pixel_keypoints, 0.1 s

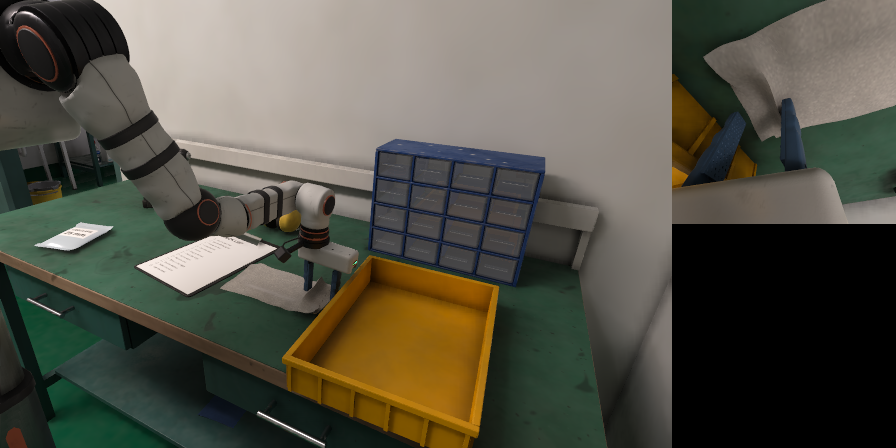R -59 142 894, -9 91 41, -89 -26 38, 56. Camera 1329, 4 -92 -39

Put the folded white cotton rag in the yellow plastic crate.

R477528504488604504461588504
